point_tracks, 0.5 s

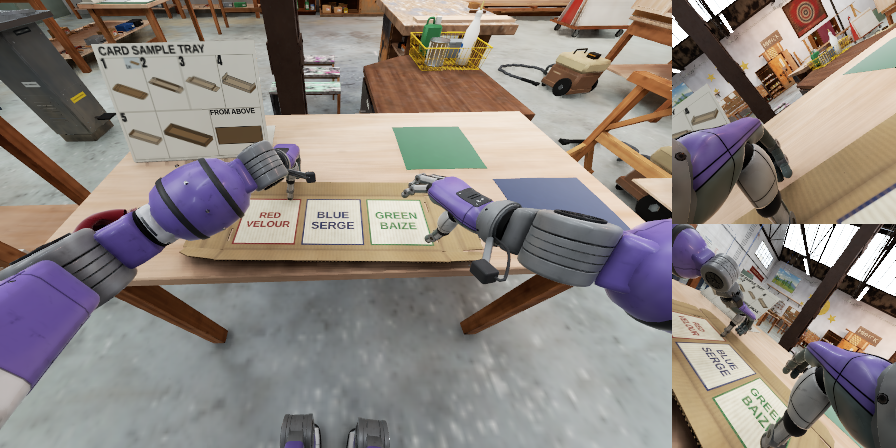R 168 -19 450, -19 25 95, -36 -92 16, 85, tips 15 -3 125, 21 96 126, 4 97 125, -12 97 122. L -110 -133 617, 1 34 94, -3 94 -34, 45, tips 5 17 120, 20 -42 115, 5 -45 116, -11 -46 115. Base. Camera 1273, 0 -62 -78
0: (461.9, 190.9, 0.336)
1: (429.6, 237.9, 0.442)
2: (407.4, 190.4, 0.459)
3: (0.015, -0.003, 0.125)
4: (0.021, 0.096, 0.126)
5: (0.004, 0.097, 0.125)
6: (-0.012, 0.097, 0.122)
10: (285.6, 145.6, 0.505)
11: (294.2, 185.1, 0.606)
12: (296.2, 164.5, 0.629)
13: (0.005, 0.017, 0.120)
14: (0.020, -0.042, 0.115)
15: (0.005, -0.045, 0.116)
16: (-0.011, -0.046, 0.115)
base: (0.000, 0.000, 0.000)

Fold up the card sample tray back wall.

0: (420.0, 155.0, 0.392)
1: (405.4, 211.0, 0.484)
2: (391.5, 171.0, 0.522)
10: (285.4, 148.0, 0.509)
11: (294.2, 183.9, 0.615)
12: (295.7, 168.0, 0.631)
13: (0.005, 0.012, 0.122)
15: (0.005, -0.045, 0.117)
16: (-0.011, -0.045, 0.115)
